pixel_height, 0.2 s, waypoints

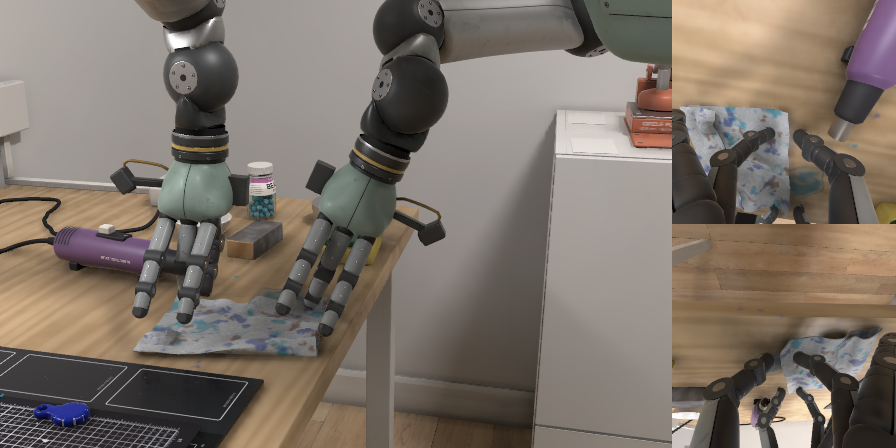R -23 341 828, -42 91 2, -13 -3 -99, 20, tips 0 -20 145, 23 102 130, 0 18 146, -23 103 129. L -155 344 840, -6 100 -4, 19 5 98, 20, tips 0 19 145, 23 -103 129, 0 -18 147, -23 -102 129. Camera 366, 0 31 95, 100 1 0

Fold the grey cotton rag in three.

R315291021t500500500i500502499m500500500r500499500 L197290019500500500501t500500500i500500500m500500500r500500500
